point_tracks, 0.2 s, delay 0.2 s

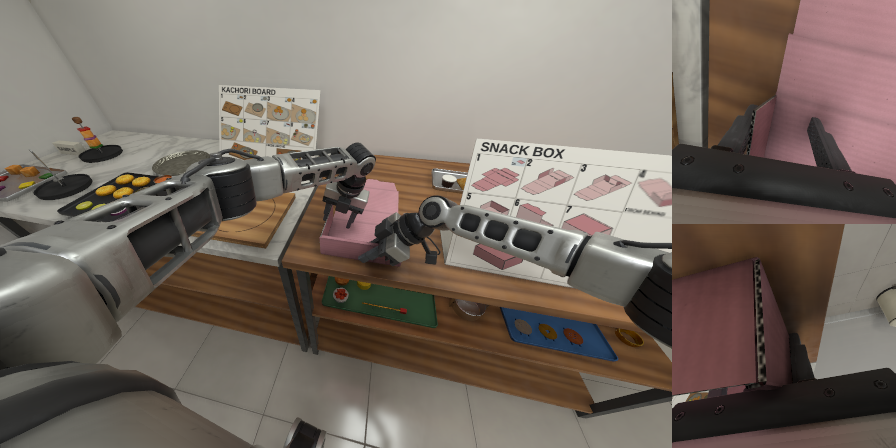R 73 77 568, -62 47 63, -21 67 -71, 15. L 5 -12 660, -22 63 74, 95 32 1, 60. Base. Head 20 43. Camera 1300, 0 -74 -67
0: (401.9, 232.4, 0.492)
1: (364.5, 248.1, 0.580)
2: (362.8, 258.6, 0.556)
10: (347.3, 188.7, 0.571)
11: (349.5, 223.3, 0.661)
12: (323.7, 214.6, 0.660)
base: (0.000, 0.000, 0.000)
head: (0.353, 0.747)

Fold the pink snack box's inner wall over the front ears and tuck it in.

0: (404.3, 228.8, 0.487)
1: (364.6, 243.3, 0.576)
2: (362.6, 257.0, 0.543)
10: (346.9, 187.3, 0.570)
11: (348.5, 222.8, 0.658)
12: (322.3, 213.4, 0.656)
head: (0.350, 0.745)
